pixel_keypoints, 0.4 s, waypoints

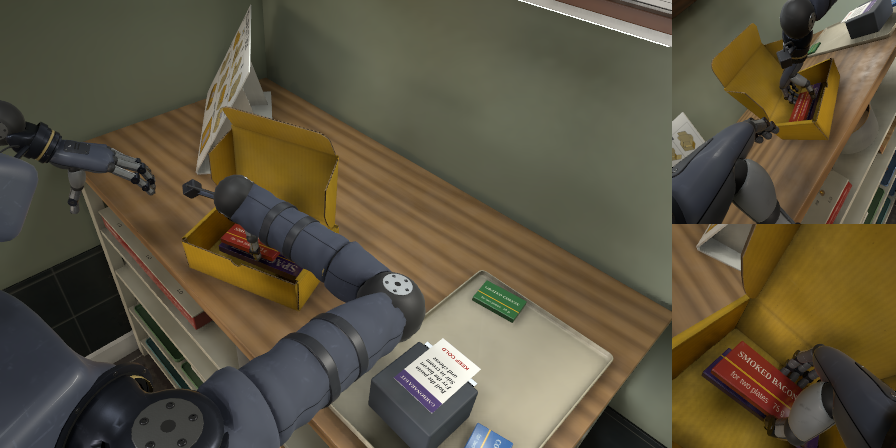R -142 38 1052, -3 76 65, 36 -60 71, 53, tips 16 15 124, 21 83 125, 4 82 125, -13 81 122, -27 79 109. L -416 -44 990, 14 71 69, -96 27 -8, 96, tips 15 24 116, 22 -118 116, 4 -119 118, -12 -119 114, -28 -114 95. Base. Camera 1653, 3 -75 -66

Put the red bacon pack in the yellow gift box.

R425463507422546512436519502t502517497i500489499m500495500r501498499l500500500 L249387500i500500500m500500501r500499500l500499498 B500500500
